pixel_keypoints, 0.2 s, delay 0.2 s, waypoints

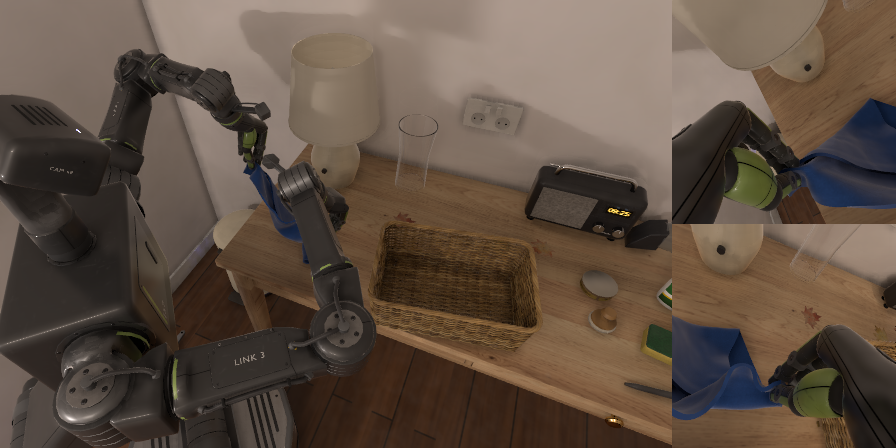R -40 -2 941, -17 66 73, 67 -46 58, 0, tips 15 43 125, 22 54 126, 3 48 126, -13 47 121, -28 49 109. L -194 -151 969, -6 81 59, -41 52 -75, 0, tips 15 -32 124, 21 -48 125, 5 -47 125, -13 -47 122, -28 -49 109. Camera 863, -3 -68 -73

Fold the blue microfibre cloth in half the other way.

R502406452490475449495469451t505543474i496475487m503487492r500500500l500501500 L410325480413401486415398480t505460479i497523487m500511493r500500500l500499500
